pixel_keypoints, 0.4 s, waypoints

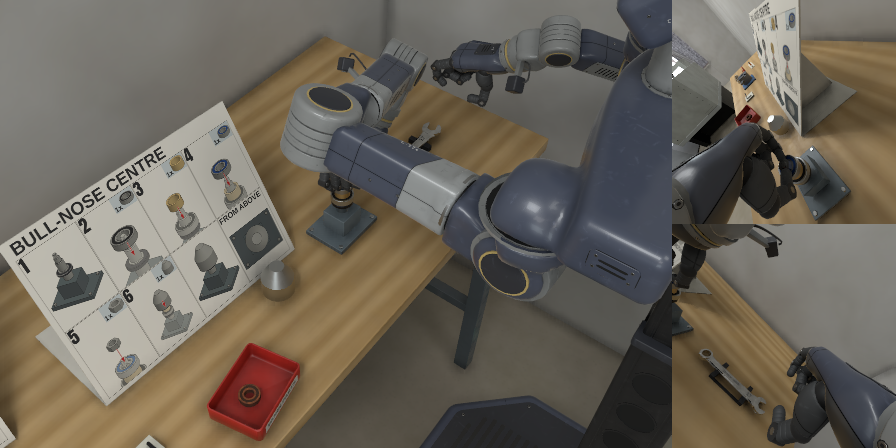R 226 -246 1461, -21 50 84, -86 -51 9, 28, tips 16 17 107, 16 77 107, 6 43 74, -10 40 66, -21 39 60. L 14 -68 1353, 0 66 75, 73 -52 45, 4, tips 18 -33 107, 18 -60 109, 7 -43 68, -10 -40 61, -21 -39 55. Base. Camera 1077, 0 -67 -75

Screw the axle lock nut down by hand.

R640240500627313500607297500t500500500i500500500m500500500r500500500l500500500 L505364500511441497500442503t502478486i505524482m500500497r500499497l500499498 B500500500
